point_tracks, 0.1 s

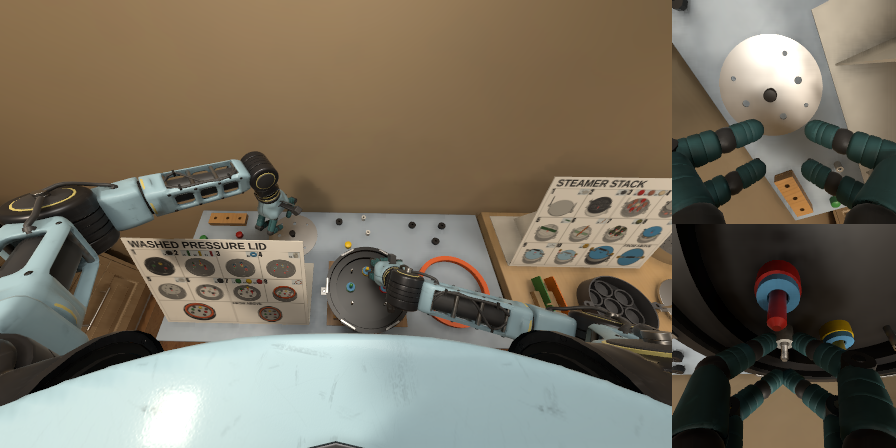R 142 128 676, 1 -2 100, -100 -2 1, 10, tips 19 -12 131, 19 14 131, -19 4 128, -19 -7 128. L -171 -8 691, 0 49 87, -44 78 -44, 28, tips 19 22 109, 19 -22 109, -19 -22 109, -19 22 109. Base. Head 0 60. Camera 730, 0 -49 -87
0: (391.7, 275.6, 0.556)
1: (387.1, 265.5, 0.675)
2: (377.3, 265.2, 0.676)
3: (0.019, -0.012, 0.131)
4: (0.019, 0.014, 0.131)
5: (-0.019, 0.004, 0.128)
6: (-0.019, -0.007, 0.128)
10: (269.6, 197.5, 0.587)
11: (275.1, 226.7, 0.681)
12: (283.7, 214.6, 0.702)
13: (0.019, 0.022, 0.109)
14: (0.019, -0.022, 0.109)
15: (-0.019, -0.022, 0.109)
16: (-0.019, 0.022, 0.109)
base: (0.000, 0.000, 0.000)
head: (-0.001, 1.052)

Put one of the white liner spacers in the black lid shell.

0: (391.8, 275.7, 0.556)
1: (385.6, 265.5, 0.676)
2: (379.0, 265.4, 0.676)
3: (0.019, -0.002, 0.127)
4: (0.019, -0.002, 0.124)
5: (-0.019, -0.005, 0.123)
6: (-0.019, 0.002, 0.123)
10: (269.6, 197.5, 0.587)
11: (275.1, 226.8, 0.681)
12: (283.8, 214.5, 0.702)
